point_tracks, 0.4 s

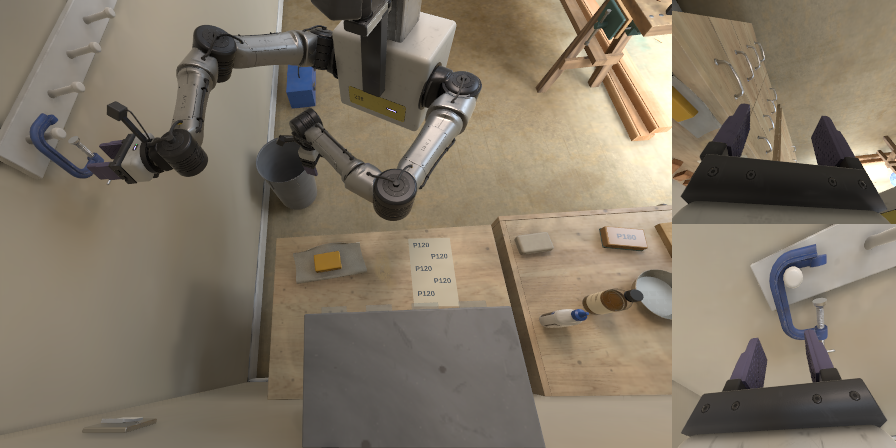R -483 -132 639, -99 7 9, -1 -83 55, 49. L -63 -209 1016, 12 39 91, 37 -87 33, 77. Base. Camera 1019, -11 -39 -91
0: (158.3, 154.8, 0.627)
1: (97.7, 172.1, 0.620)
2: (111.1, 148.6, 0.658)
10: (309.0, 136.9, 0.906)
11: (321.6, 148.9, 1.031)
12: (310.2, 172.1, 1.000)
base: (0.000, 0.000, 0.000)

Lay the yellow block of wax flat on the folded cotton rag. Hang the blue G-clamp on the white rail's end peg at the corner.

done
